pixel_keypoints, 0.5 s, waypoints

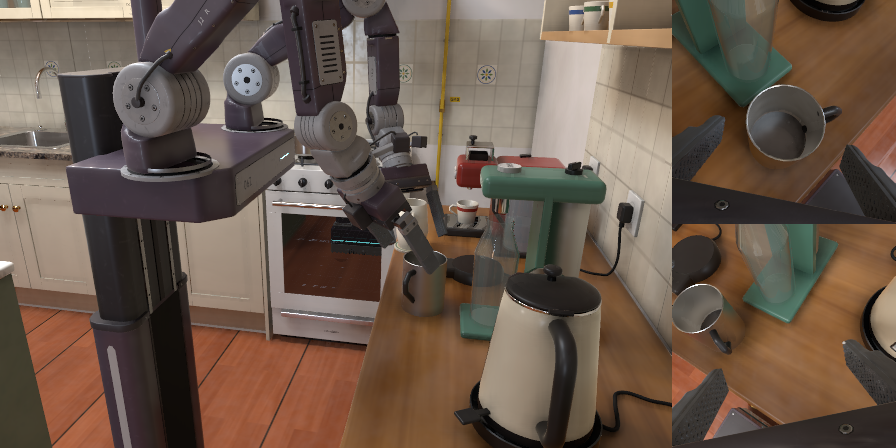R 115 43 849, 49 67 55, 50 30 -81, 110. L 165 21 1074, 23 95 -21, -92 14 -37, 110. Camera 535, 0 -94 -34

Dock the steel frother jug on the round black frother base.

R536460502 L564433500551521500605507500
